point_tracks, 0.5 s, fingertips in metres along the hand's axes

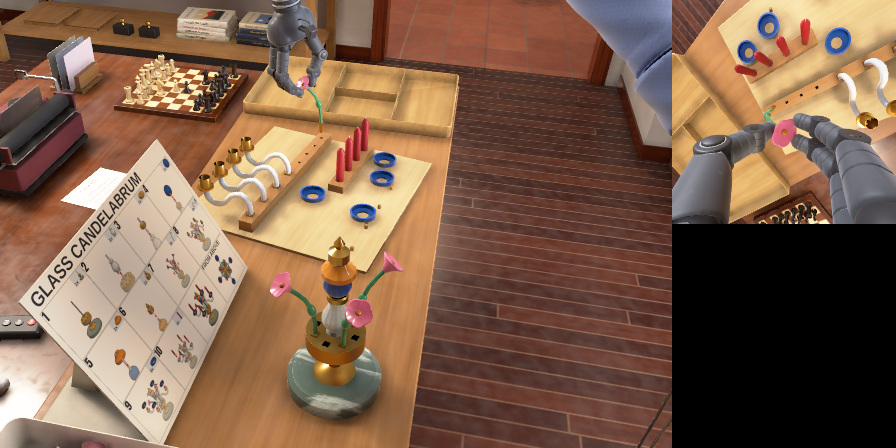R -75 -318 1546, 15 76 64, -80 47 -37, 20, tips 0 -22 177, 15 21 178, -15 21 178. Base. Camera 861, 3 -80 -59
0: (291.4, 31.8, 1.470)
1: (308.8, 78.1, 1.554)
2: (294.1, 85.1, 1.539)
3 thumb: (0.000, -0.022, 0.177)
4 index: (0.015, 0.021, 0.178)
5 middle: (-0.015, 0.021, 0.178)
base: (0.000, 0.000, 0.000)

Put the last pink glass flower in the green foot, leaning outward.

0: (293.3, 31.6, 1.393)
1: (304.3, 82.3, 1.476)
2: (301.0, 87.9, 1.457)
3 thumb: (0.000, -0.011, 0.172)
4 index: (0.015, 0.010, 0.175)
5 middle: (-0.015, 0.013, 0.175)
